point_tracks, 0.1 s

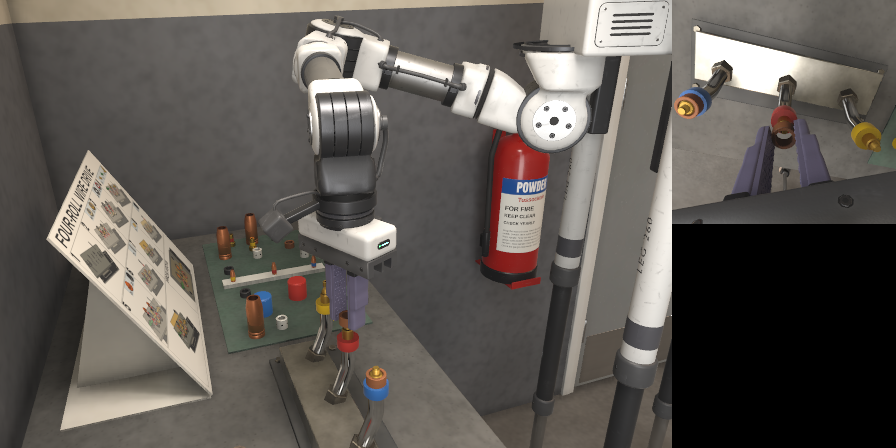R 13 105 635, 3 92 38, -69 -26 67, 20. Base. Camera 494, -3 -92 -38
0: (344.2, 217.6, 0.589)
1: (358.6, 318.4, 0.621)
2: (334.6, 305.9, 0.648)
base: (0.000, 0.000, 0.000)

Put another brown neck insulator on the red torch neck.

0: (344.5, 224.8, 0.593)
1: (356.4, 323.5, 0.627)
2: (337.1, 313.2, 0.649)
